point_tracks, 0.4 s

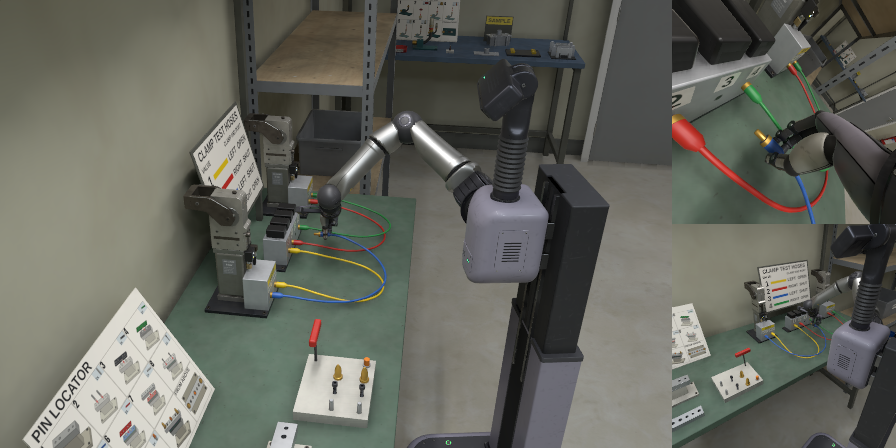R -29 30 2008, -5 87 49, 12 -48 87, 8, tips 14 27 105, 21 49 106, 5 47 105, -8 36 47. Base. Camera 1893, 1 -88 -48
0: (327.3, 197.9, 1.950)
1: (324.9, 235.0, 1.996)
2: (326.1, 230.4, 2.020)
3: (0.014, 0.027, 0.105)
4: (0.021, 0.049, 0.106)
5: (0.005, 0.047, 0.105)
6: (-0.008, 0.036, 0.047)
base: (0.000, 0.000, 0.000)

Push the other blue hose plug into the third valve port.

0: (310.1, 199.0, 1.958)
1: (309.0, 235.4, 2.007)
2: (310.1, 232.2, 2.024)
3: (0.017, 0.052, 0.095)
4: (0.018, 0.035, 0.100)
5: (0.004, 0.037, 0.100)
base: (0.000, 0.000, 0.001)
